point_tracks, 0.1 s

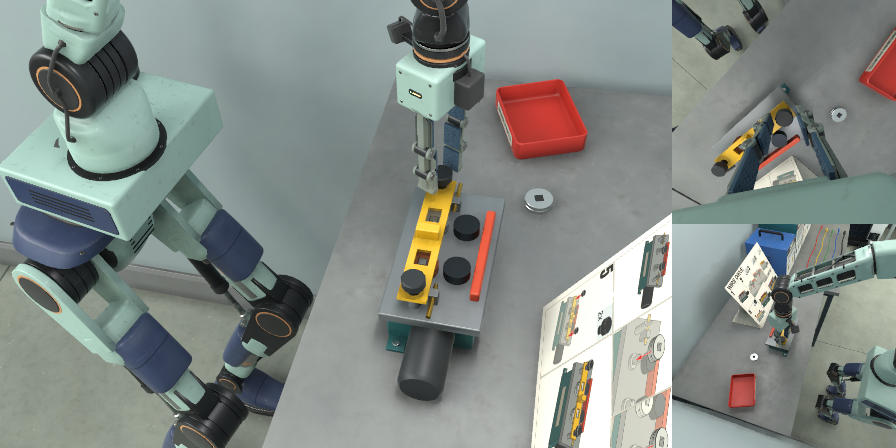R 136 -75 1027, 10 66 74, 67 -60 45, 40. Camera 862, -10 -66 -74
0: (439.9, 93.1, 0.937)
1: (425.4, 178.7, 1.013)
2: (453.6, 152.6, 1.040)

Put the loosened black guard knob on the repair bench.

0: (440.0, 93.6, 0.938)
1: (418.7, 173.1, 1.022)
2: (460.6, 158.5, 1.033)
